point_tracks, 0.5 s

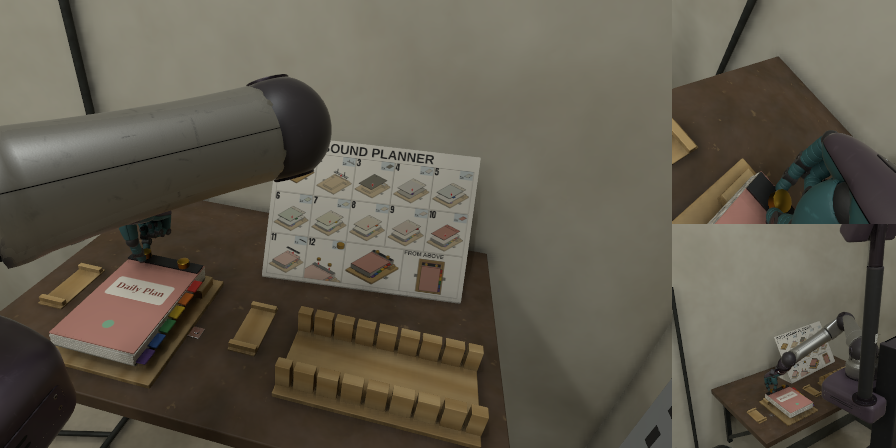R -372 53 825, -8 85 52, -4 -53 85, 7, tips 15 31 124, 16 61 125, 6 45 63, -10 42 56, -22 42 51. Base. Camera 592, 7 -84 -53
0: (132.7, 195.9, 0.762)
1: (140.8, 254.5, 0.813)
2: (145.6, 246.4, 0.836)
3: (0.015, 0.031, 0.124)
4: (0.016, 0.061, 0.125)
5: (0.006, 0.045, 0.063)
6: (-0.010, 0.042, 0.056)
7: (-0.022, 0.042, 0.051)
base: (0.000, 0.000, 0.000)

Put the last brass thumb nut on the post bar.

0: (131.8, 196.0, 0.760)
1: (137.3, 251.0, 0.820)
2: (148.4, 249.2, 0.828)
3: (0.017, 0.046, 0.119)
4: (0.017, 0.046, 0.120)
6: (-0.010, 0.043, 0.056)
